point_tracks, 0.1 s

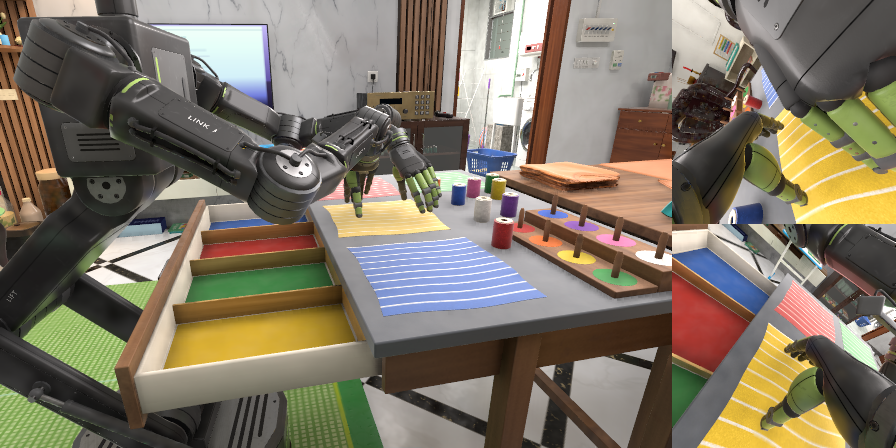R 43 -46 924, 2 94 35, -14 -34 93, 96, tips 15 -12 123, 21 106 124, 4 106 125, -12 106 122, -27 101 104. L 191 -55 940, 28 89 36, -24 -29 92, 96, tips 15 12 123, 21 -105 125, 4 -106 125, -13 -107 122, -28 -103 103. Base. Camera 1041, -2 -94 -33
0: (352.9, 154.3, 0.882)
1: (357.7, 211.7, 0.870)
2: (348.6, 197.3, 0.978)
3: (0.015, -0.012, 0.123)
4: (0.021, 0.106, 0.124)
5: (0.004, 0.106, 0.125)
6: (-0.012, 0.106, 0.122)
7: (-0.027, 0.101, 0.104)
10: (402.1, 154.0, 0.898)
11: (403.0, 195.4, 0.994)
12: (423.4, 206.7, 0.887)
13: (0.015, 0.012, 0.123)
14: (0.021, -0.105, 0.125)
15: (0.004, -0.106, 0.125)
16: (-0.013, -0.107, 0.122)
17: (-0.028, -0.103, 0.103)
base: (0.000, 0.000, 0.000)

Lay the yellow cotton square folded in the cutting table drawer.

0: (352.8, 155.4, 0.883)
1: (357.8, 212.7, 0.871)
2: (348.4, 198.4, 0.978)
4: (0.021, 0.106, 0.125)
5: (0.004, 0.107, 0.125)
7: (-0.028, 0.104, 0.102)
10: (403.4, 154.2, 0.899)
11: (402.9, 195.8, 0.995)
12: (422.8, 207.6, 0.888)
14: (0.021, -0.106, 0.124)
15: (0.004, -0.107, 0.125)
17: (-0.028, -0.104, 0.103)
